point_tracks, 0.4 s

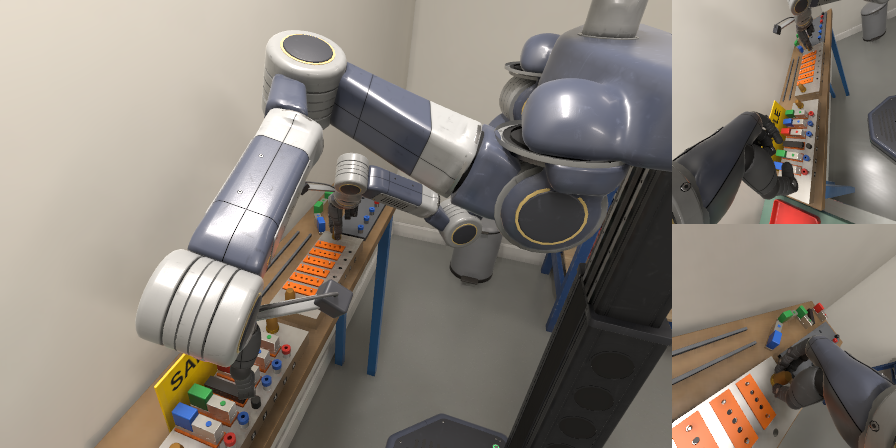R 2 18 1008, -2 85 52, -9 -52 85, 13, tips 15 32 124, 24 60 125, 6 60 125, -10 42 56, -22 42 51. L -109 173 486, -2 85 53, 24 51 -82, 18, tips 17 -23 106, 17 -70 107, 6 -44 74, -10 -40 66, -21 -39 60. Base. Camera 581, 2 -85 -52
0: (337.0, 187.4, 0.945)
1: (336.4, 233.9, 0.994)
2: (335.2, 226.8, 1.022)
3: (0.015, 0.032, 0.124)
4: (0.024, 0.060, 0.125)
5: (0.006, 0.060, 0.125)
6: (-0.010, 0.042, 0.056)
7: (-0.022, 0.042, 0.051)
10: (233.8, 290.8, 0.423)
11: (246.4, 379.4, 0.470)
12: (244.5, 353.8, 0.502)
13: (0.017, -0.023, 0.106)
14: (0.017, -0.070, 0.107)
15: (0.006, -0.044, 0.074)
16: (-0.010, -0.040, 0.066)
17: (-0.021, -0.039, 0.060)
base: (0.000, 0.000, 0.000)

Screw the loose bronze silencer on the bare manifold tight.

0: (336.7, 187.6, 0.945)
1: (335.5, 232.7, 0.999)
2: (335.9, 228.3, 1.017)
3: (0.018, 0.046, 0.120)
4: (0.023, 0.053, 0.123)
5: (0.006, 0.053, 0.122)
7: (-0.021, 0.041, 0.051)
10: (233.4, 291.0, 0.423)
11: (246.0, 379.7, 0.470)
12: (244.1, 354.0, 0.502)
13: (0.017, -0.023, 0.107)
16: (-0.010, -0.040, 0.065)
